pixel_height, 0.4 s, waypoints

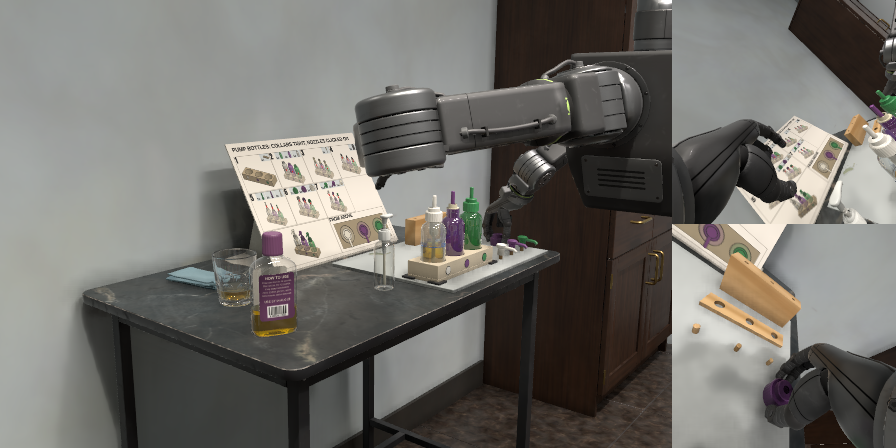R 384 373 1627, 0 100 0, -47 0 88, 32, tips 12 16 104, 20 61 105, 5 61 105, -8 34 55, -18 33 50. L 82 175 1279, -7 77 64, 8 64 -76, 25, tips 6 -21 104, 17 -79 105, 5 -37 53, -9 -36 47, -18 -35 42. Base. Camera 397, 0 20 98, 100 1 0

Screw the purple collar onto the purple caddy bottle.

R496237024500500500479t504535487i498482494m499483493r500500498l500500498 L380176222500500500501t500500500i500500500m500500500r500501500l500500500 B500500500
